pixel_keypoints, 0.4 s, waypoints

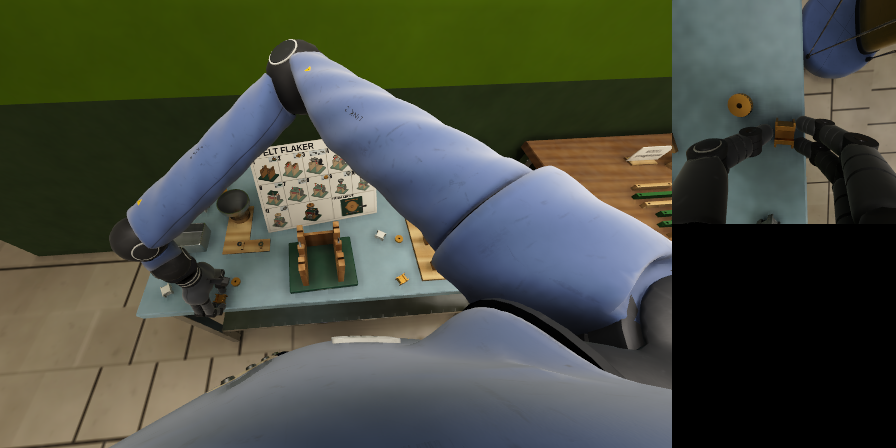R -364 228 771, 1 54 84, -6 84 -54, 27, tips 0 -25 177, 15 25 178, -15 24 178. Base. Camera 781, 0 -54 -84

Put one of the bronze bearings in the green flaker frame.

R365589500384602493381614507t500510498i500492498m500492498
